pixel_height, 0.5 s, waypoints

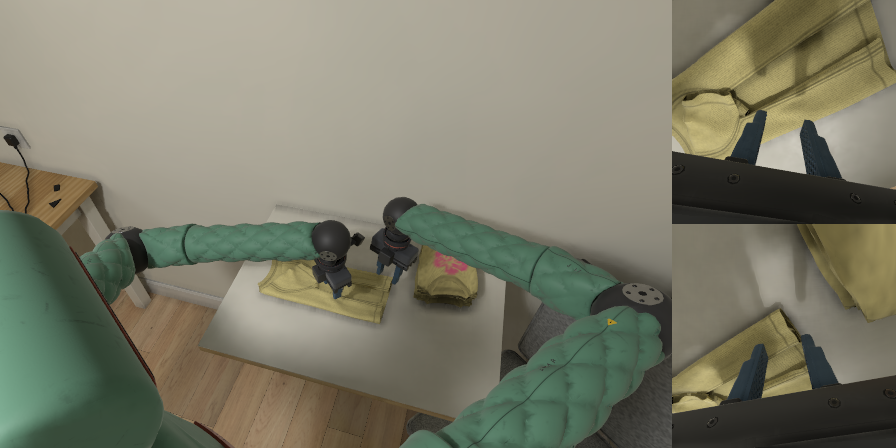R 97 961 716, -11 99 -6, 78 5 -63, 38. L -48 946 669, -3 99 12, 48 12 -87, 38. Base. Camera 1017, -3 73 68, 100 4 0

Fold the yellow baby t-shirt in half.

R389271053501456509500 L370306057508435494500 B500500500
